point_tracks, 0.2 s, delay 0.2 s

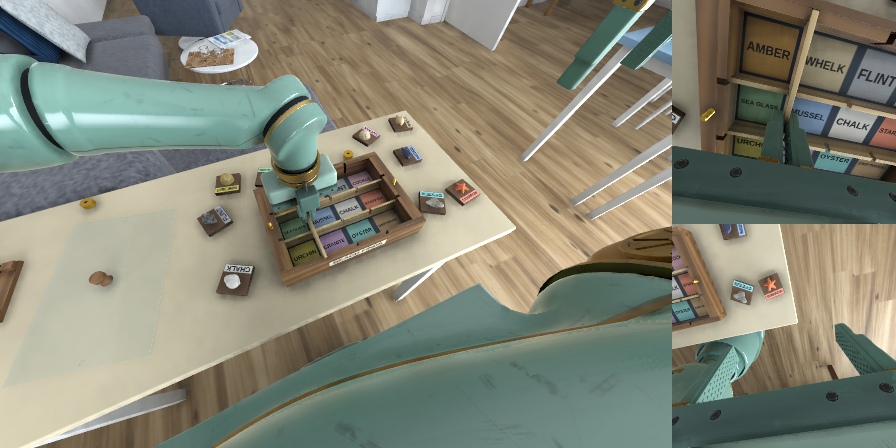R 338 -197 279, 0 50 86, 92 -35 20, 110. L -58 -18 446, 0 50 86, 92 -34 21, 4. Base. Camera 1227, 0 -50 -86
0: (767.7, -107.1, 0.175)
1: (569.7, 75.6, 0.266)
2: (640.3, 54.1, 0.292)
10: (297.6, 171.9, 0.343)
11: (311.7, 212.1, 0.449)
12: (300.2, 216.2, 0.444)
base: (0.000, 0.000, 0.000)

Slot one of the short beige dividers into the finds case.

0: (767.8, -107.2, 0.175)
1: (569.6, 75.6, 0.265)
2: (640.3, 54.1, 0.291)
10: (298.0, 173.4, 0.348)
11: (311.0, 213.2, 0.453)
12: (301.5, 216.6, 0.449)
